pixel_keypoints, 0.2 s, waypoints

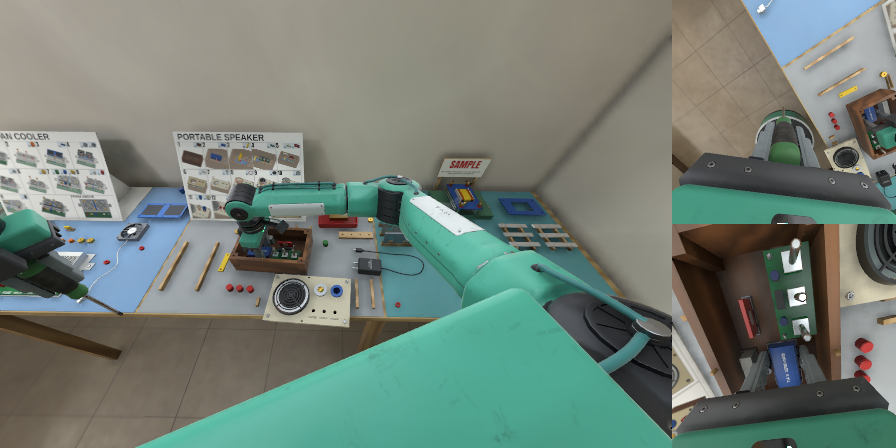R -224 84 703, 1 66 75, -8 75 -66, 44. L -456 95 370, -3 65 76, 68 -54 49, 29. Base. Head -20 49. Camera 614, 0 -66 -75

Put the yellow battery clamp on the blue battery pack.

R417501500431524505425553496 L142520499232578481217591519 B500500500 E500500
